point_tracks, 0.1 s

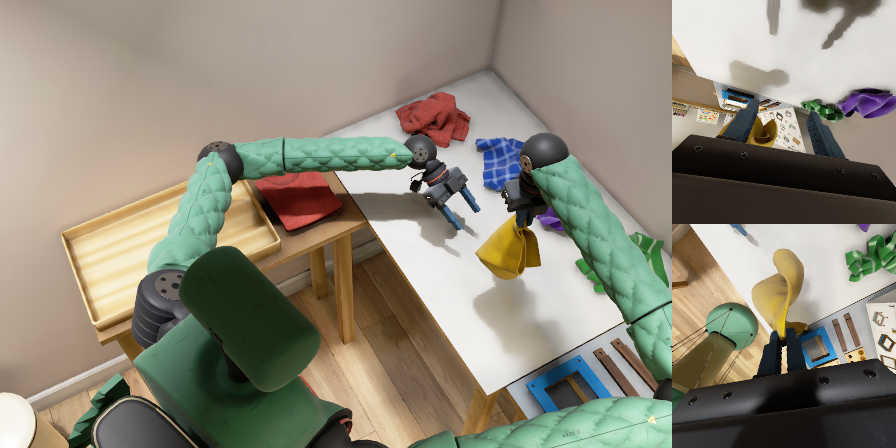R 398 -9 1505, 4 57 82, 98 -18 8, 8. L 335 -19 1829, 60 78 17, 68 -62 40, 64. Base. Camera 1620, -4 -57 -82
0: (534.1, 184.0, 1.407)
1: (516.9, 220.1, 1.504)
2: (529.7, 217.8, 1.506)
10: (438.5, 178.9, 1.808)
11: (475.4, 205.8, 1.845)
12: (455.5, 225.9, 1.812)
base: (0.000, 0.000, 0.000)

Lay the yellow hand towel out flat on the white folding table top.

0: (533.5, 184.5, 1.409)
1: (516.1, 219.7, 1.508)
2: (529.4, 219.1, 1.507)
10: (437.1, 178.5, 1.802)
11: (474.7, 205.4, 1.837)
12: (454.6, 225.6, 1.804)
